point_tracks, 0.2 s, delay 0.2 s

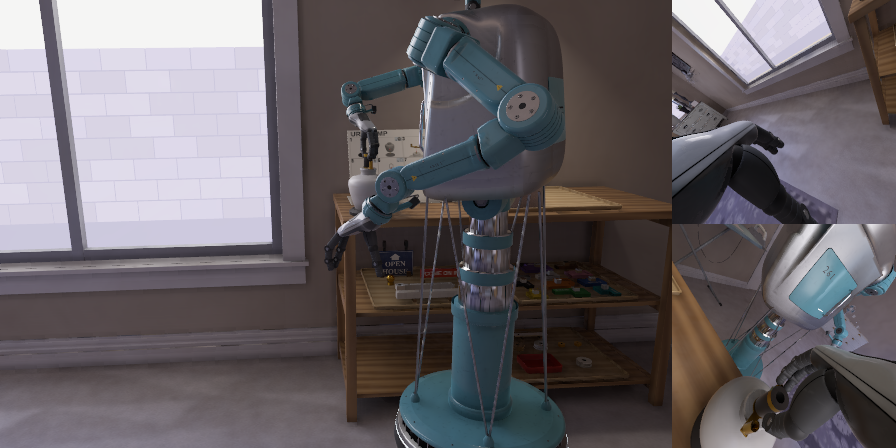R 106 -230 1726, 2 98 21, 35 19 -92, 41, tips 15 19 124, 24 75 125, 7 75 125. L 44 96 1160, 2 98 22, 84 10 -53, 96, tips 15 12 123, 21 -106 124, 4 -106 125. Base. Camera 1097, -2 -98 -22
0: (366.9, 116.3, 1.701)
1: (363.3, 152.8, 1.754)
2: (370.8, 154.1, 1.698)
3: (0.015, 0.019, 0.124)
4: (0.024, 0.075, 0.125)
5: (0.007, 0.075, 0.125)
10: (354.5, 213.5, 1.133)
11: (378.1, 270.5, 1.129)
12: (333.0, 262.7, 1.190)
13: (0.015, 0.012, 0.123)
14: (0.021, -0.106, 0.124)
15: (0.004, -0.106, 0.125)
base: (0.000, 0.000, 0.000)

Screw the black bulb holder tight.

0: (366.9, 116.5, 1.701)
1: (363.6, 152.9, 1.752)
2: (370.7, 154.2, 1.702)
3: (0.015, 0.024, 0.124)
4: (0.024, 0.071, 0.125)
5: (0.007, 0.070, 0.125)
10: (354.6, 213.5, 1.133)
11: (378.2, 270.5, 1.129)
12: (333.1, 262.7, 1.190)
